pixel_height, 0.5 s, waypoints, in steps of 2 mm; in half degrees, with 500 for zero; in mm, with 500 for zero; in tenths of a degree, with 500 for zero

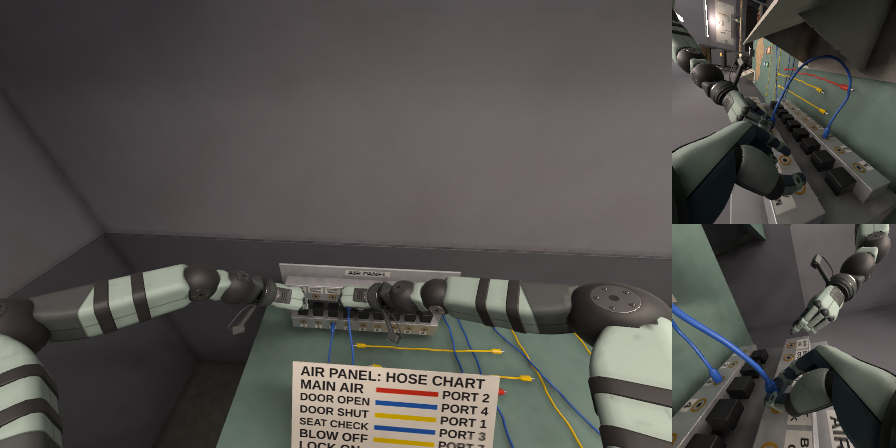R 33 558 391, -14 88 45, -97 -21 10, 8, tips 11 24 106, 15 44 105, 6 44 103, -8 36 47. L -109 542 379, 5 86 50, -99 0 10, 16, tips 12 -19 104, 13 -60 106, 5 -36 62, -9 -34 55. Base. Camera 1594, 0 58 82, 100 0 0

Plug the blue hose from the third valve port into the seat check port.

R347301519500500500492t501527490i502486493m499491495r500500500 L296304526500500500499t500499500i500500500m500500500r500500500 B500500500
